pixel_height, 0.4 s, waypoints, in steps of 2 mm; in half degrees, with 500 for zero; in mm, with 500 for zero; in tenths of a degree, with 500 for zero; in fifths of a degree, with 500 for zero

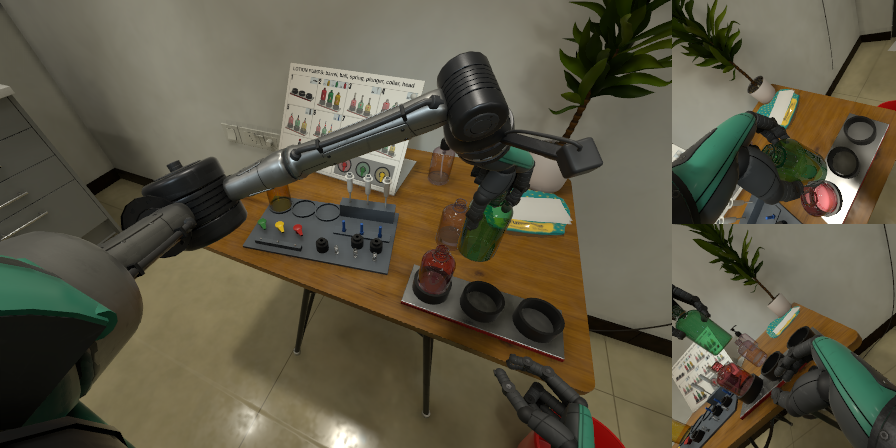R 236 485 158, -51 14 85, 86 0 51, 15, tips 15 32 124, 23 61 125, 6 62 125, -10 40 66, -22 39 60. L 216 317 332, 0 100 0, -82 0 -57, 54, tips 15 -9 124, 24 -78 125, 6 -76 125, -10 -42 57, -22 -42 51. Base. Head 27 39. Camera 1303, -4 71 71, 100 5 0

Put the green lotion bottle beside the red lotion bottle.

R509370409500500500501t500500500i500500500m500500499r500501500l500500500 L500260451500500501485t501481499i499510499m500510498r500500500l501501501 B500500500
